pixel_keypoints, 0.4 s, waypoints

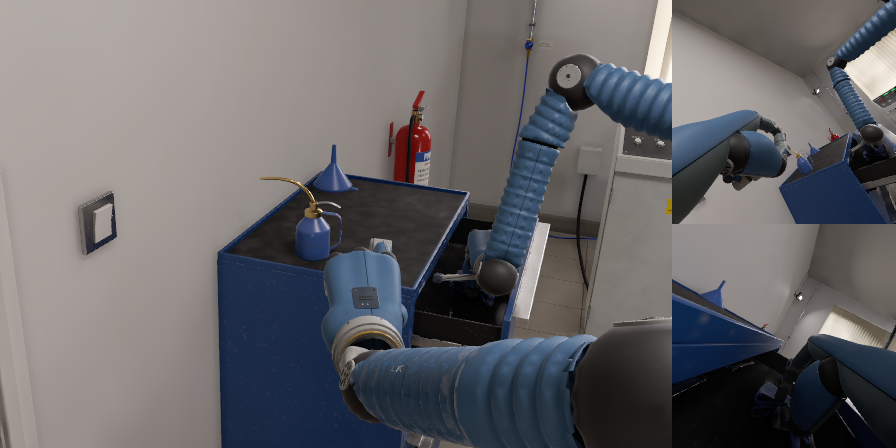R 341 133 1819, 2 54 84, 21 -83 52, 3, tips 26 38 199, 37 70 187, 9 63 172, -21 82 189. L 43 134 1143, -9 31 95, 3 95 -31, 0, tips 56 -124 151, 50 -175 193, 10 -64 104, -18 -60 95. Camera 840, 4 -93 -37

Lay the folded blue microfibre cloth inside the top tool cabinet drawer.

R643542501635585501635577499t501504500i499498499m500500500r501500500 L538602500527637500526618500t500500500i500500501m500500500r500500500
